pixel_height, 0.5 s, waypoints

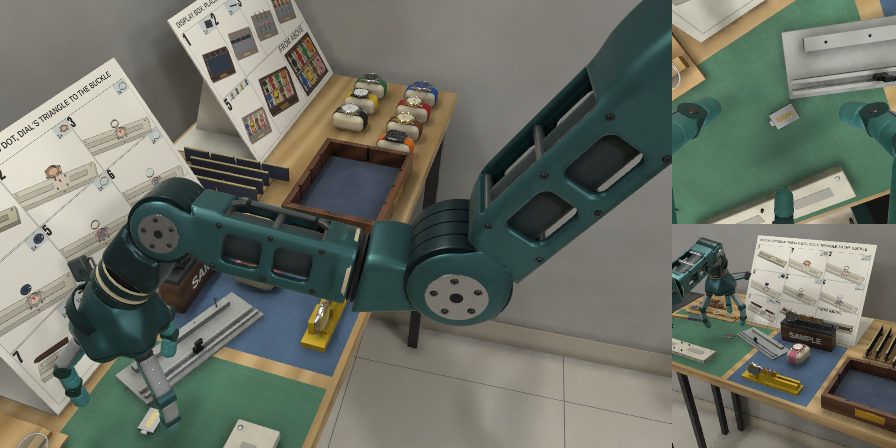R -221 595 447, 0 100 0, 98 0 20, 106, tips 0 -65 153, 51 29 153, -53 30 153. Base. Camera 665, 0 63 78, 100 0 0

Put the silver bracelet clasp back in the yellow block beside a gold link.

R145398045500500500463t500516500i481489500m519489500
